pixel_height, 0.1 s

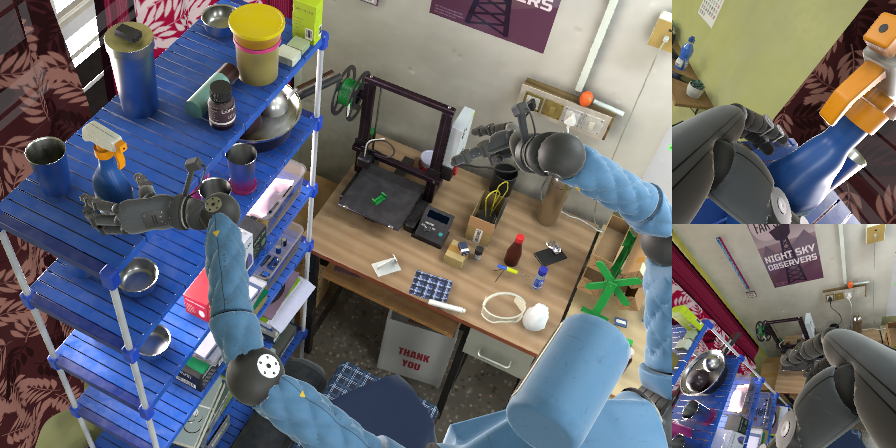R 304 1000 997, -76 60 24, 49 29 82, 71, tips 17 -13 122, 29 104 124, 6 44 75, -13 40 67. L -336 1121 964, -62 31 72, 76 1 65, 90, tips 17 6 124, 28 -100 125, 6 -100 125, -17 -99 121. Camera 1198, 5 78 63, 100 -6 0

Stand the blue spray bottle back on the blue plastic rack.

R469147198500500500499t500500500i500501500m500500499r500500499 L120193093500500500506t500506498i501494499m500493500r499492500
